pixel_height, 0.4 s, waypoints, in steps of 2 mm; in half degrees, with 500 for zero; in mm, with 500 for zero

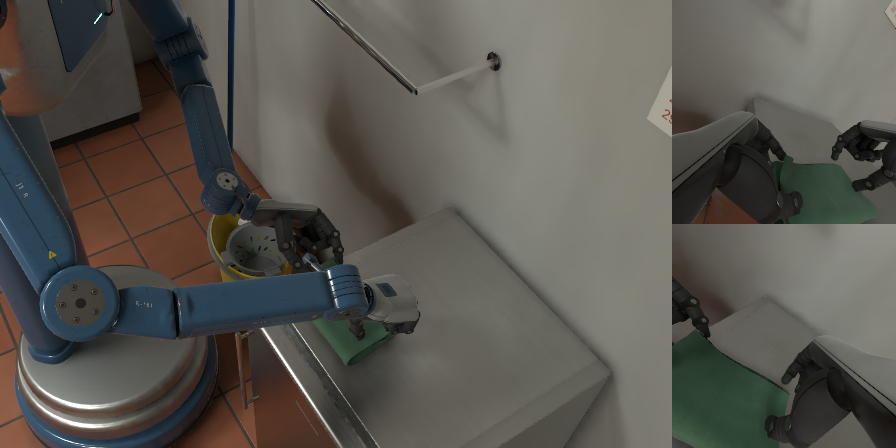R 142 1280 852, -3 100 5, 84 0 55, 38, tips 22 25 177, 22 108 178, 9 62 106, -14 57 93, -31 56 85. L 24 1286 1011, 48 47 -74, -84 0 -54, 38, tips 21 -25 177, 21 -107 178, 9 -62 105, -14 -57 93, -31 -56 84. Camera 2176, 3 75 66, 100 -4 0

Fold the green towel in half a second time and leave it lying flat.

R376322449500500500499t500500500i500500500m500500500r500500501l501500499 L321262446500500500499t500500500i500500500m500500500r500500501l500500501
